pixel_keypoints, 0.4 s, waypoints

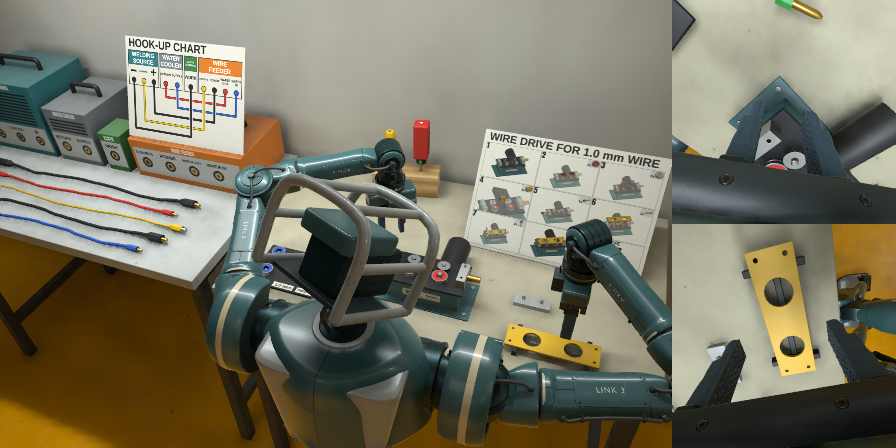R 468 187 1176, 8 77 63, -40 61 -69, 77. L 136 10 1421, 9 77 63, 98 -19 9, 35. Base. Camera 1045, -8 -77 -63

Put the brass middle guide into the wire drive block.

R741574500 L544436519555490522537501514 B500500500
